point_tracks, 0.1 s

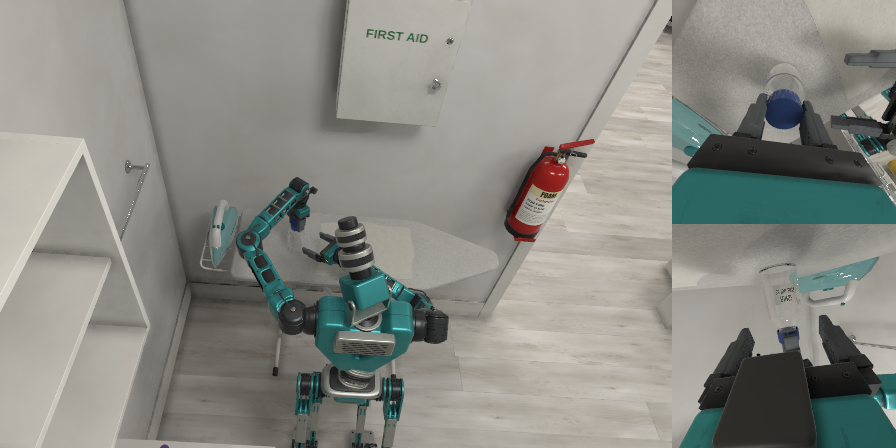R -87 77 2054, -77 -33 55, -63 56 -55, 94. L -156 0 2059, -10 65 75, 61 63 -47, 46. Camera 2576, 9 -65 -75
0: (336.4, 253.3, 1.988)
1: (322.3, 234.2, 2.085)
2: (303.7, 250.7, 2.023)
10: (297.0, 202.6, 1.969)
11: (300.6, 228.4, 2.044)
12: (291.1, 217.8, 2.075)

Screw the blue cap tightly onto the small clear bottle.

0: (332.6, 252.2, 1.999)
1: (319.1, 233.1, 2.096)
2: (300.2, 249.1, 2.033)
10: (297.0, 203.3, 1.972)
11: (297.0, 229.2, 2.044)
12: (294.9, 218.6, 2.080)
